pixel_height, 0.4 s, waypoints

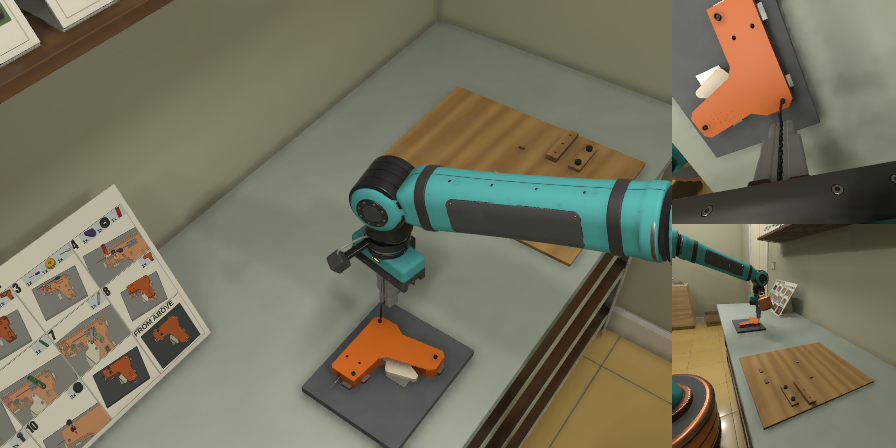R 49 970 758, 3 100 -3, -67 4 74, 2. Camera 1060, -3 73 69, 100 4 0

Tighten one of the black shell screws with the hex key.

R391294102500436500498
